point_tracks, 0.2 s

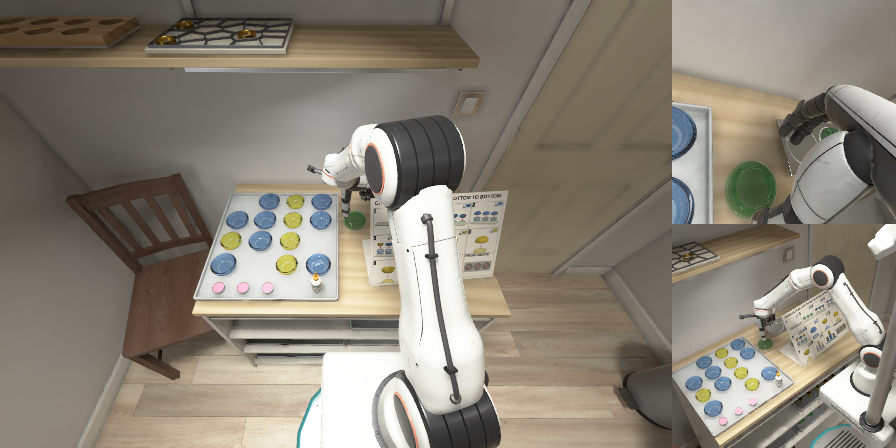R 75 -79 1007, 3 63 77, 56 -65 51, 104, tips 21 4 177, 34 129 178, 9 129 178, -14 57 93, -31 56 85. Base. Head 0 50. Camera 828, 0 -64 -77
0: (355.9, 177.4, 0.914)
1: (346.0, 212.4, 0.975)
2: (363.4, 192.0, 1.038)
3: (0.021, 0.004, 0.177)
4: (0.034, 0.129, 0.178)
5: (0.009, 0.129, 0.178)
6: (-0.014, 0.057, 0.093)
7: (-0.031, 0.056, 0.085)
base: (0.000, 0.000, 0.000)
head: (-0.001, 0.881)

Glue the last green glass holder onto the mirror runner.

0: (356.5, 181.1, 0.920)
1: (344.9, 214.9, 0.984)
2: (364.3, 195.9, 1.044)
3: (0.022, 0.005, 0.177)
4: (0.034, 0.128, 0.178)
6: (-0.014, 0.057, 0.094)
7: (-0.030, 0.056, 0.084)
